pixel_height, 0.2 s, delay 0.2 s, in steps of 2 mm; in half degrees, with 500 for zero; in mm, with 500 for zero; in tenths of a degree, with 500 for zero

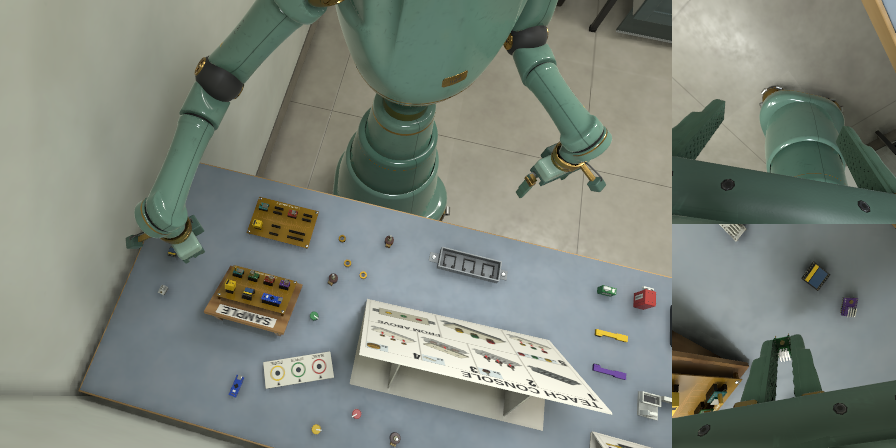R -323 1007 323, 0 100 0, -56 0 83, 15. L 504 1017 492, 0 100 0, -91 0 -41, 110. Base. Camera 1896, 0 94 35, 100 0 0

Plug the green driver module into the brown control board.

R202240448500464499490 L541182439 B500500500
